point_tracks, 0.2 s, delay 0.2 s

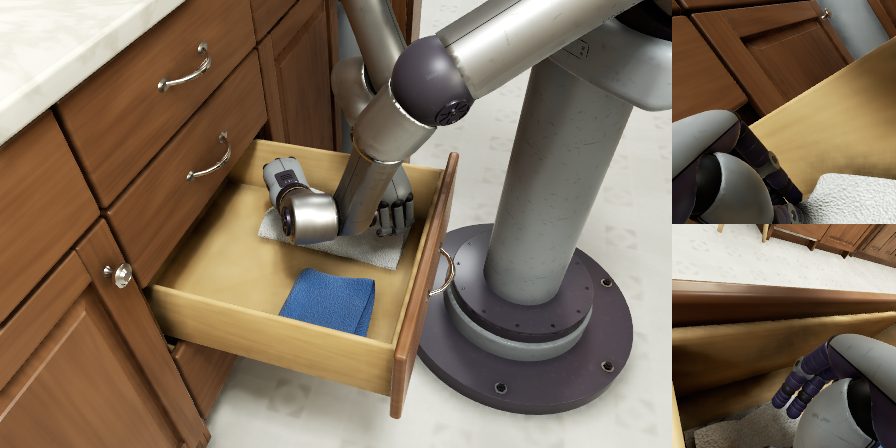R 98 -14 955, 2 60 80, 36 74 -57, 35, tips 16 26 137, 25 77 138, 5 78 138, -14 77 133. L -91 -57 1029, -12 29 95, 34 91 -23, 0, tips 16 -40 137, 23 -56 139, 5 -56 138, -12 -52 134. Camera 1097, -4 -71 -70
0: (393.8, 169.8, 0.859)
1: (383.1, 204.0, 0.970)
2: (395.8, 226.4, 0.939)
3: (0.016, 0.026, 0.137)
4: (0.025, 0.077, 0.138)
5: (0.005, 0.078, 0.138)
6: (-0.014, 0.077, 0.133)
10: (290.7, 170.1, 0.914)
11: (290.0, 198.3, 1.026)
12: (286.7, 189.0, 1.031)
13: (0.016, -0.040, 0.137)
14: (0.023, -0.056, 0.139)
15: (0.005, -0.056, 0.138)
16: (-0.012, -0.052, 0.134)

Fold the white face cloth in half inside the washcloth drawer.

0: (393.8, 169.8, 0.859)
1: (383.1, 204.0, 0.970)
2: (395.7, 226.4, 0.939)
3: (0.017, 0.025, 0.137)
6: (-0.015, 0.077, 0.133)
10: (292.5, 174.6, 0.923)
11: (291.7, 202.0, 1.034)
12: (288.4, 192.9, 1.039)
13: (0.021, -0.073, 0.122)
14: (0.021, -0.034, 0.128)
15: (0.005, -0.045, 0.133)
